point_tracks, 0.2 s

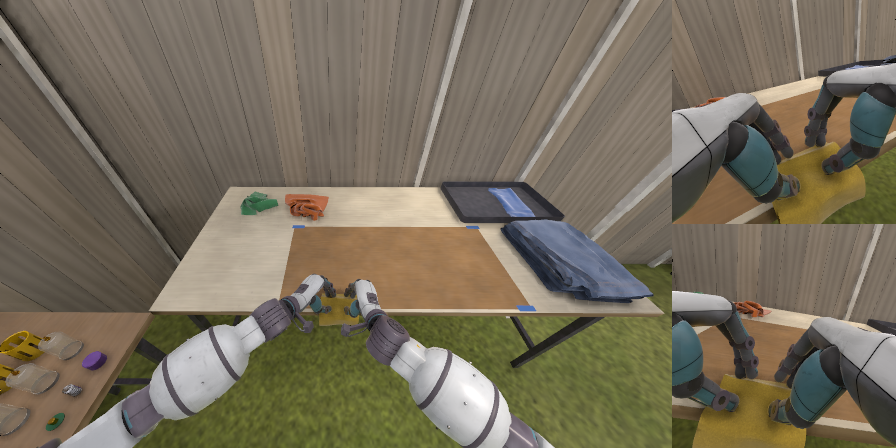R 47 258 786, -37 37 85, 19 -87 46, 28, tips 21 19 153, 30 68 155, 6 69 155. L -22 256 788, 49 49 72, -19 87 -46, 28, tips 22 -20 153, 30 -68 155, 6 -69 154. Base. Head 0 42. Camera 1551, 0 -74 -67
0: (364.9, 293.0, 0.683)
1: (347.2, 303.6, 0.775)
2: (349.5, 289.6, 0.797)
3: (0.021, 0.019, 0.153)
4: (0.030, 0.068, 0.155)
5: (0.006, 0.069, 0.155)
10: (309.2, 286.1, 0.701)
11: (327.4, 302.8, 0.777)
12: (330.2, 289.0, 0.799)
13: (0.022, -0.020, 0.153)
14: (0.030, -0.068, 0.155)
15: (0.006, -0.069, 0.154)
base: (0.000, 0.000, 0.000)
head: (-0.001, 0.732)

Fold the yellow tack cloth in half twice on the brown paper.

0: (364.4, 297.0, 0.682)
1: (347.1, 305.4, 0.778)
2: (349.8, 289.4, 0.799)
3: (0.016, 0.012, 0.153)
10: (308.6, 289.9, 0.699)
11: (327.3, 304.7, 0.779)
12: (330.4, 288.9, 0.800)
13: (0.018, -0.014, 0.153)
15: (0.006, -0.069, 0.155)
head: (-0.001, 0.731)
